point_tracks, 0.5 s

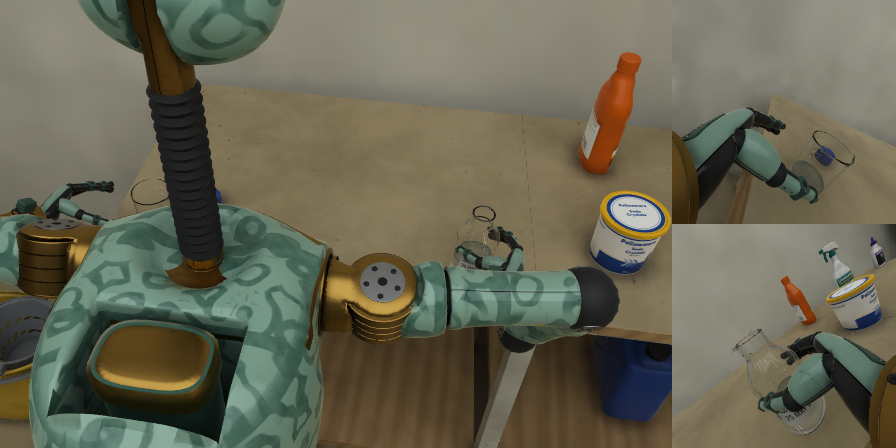R 235 29 1098, -58 -44 69, 81 -39 43, 61, tips 12 4 104, 18 77 105, 3 78 106. L -412 -36 1191, 92 11 37, 21 68 -70, 81, tips 13 10 103, 20 -87 105, 6 -89 106. Camera 892, 2 -72 -70
0: (534.2, 276.8, 1.015)
1: (459.5, 250.6, 1.080)
2: (494.8, 231.0, 1.115)
3: (0.012, 0.004, 0.104)
4: (0.018, 0.077, 0.105)
5: (0.003, 0.078, 0.106)
10: (32.6, 195.1, 1.146)
11: (104.6, 222.2, 1.156)
12: (106.5, 185.3, 1.227)
13: (0.013, 0.010, 0.103)
14: (0.020, -0.087, 0.105)
15: (0.006, -0.089, 0.106)

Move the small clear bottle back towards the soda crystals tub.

0: (583.3, 301.8, 1.001)
1: (514.0, 265.8, 1.079)
2: (545.9, 252.8, 1.101)
3: (0.019, 0.056, 0.086)
4: (0.018, 0.043, 0.099)
5: (0.003, 0.058, 0.103)
10: (32.8, 195.3, 1.146)
11: (104.9, 222.3, 1.155)
12: (106.8, 185.3, 1.226)
14: (0.020, -0.089, 0.105)
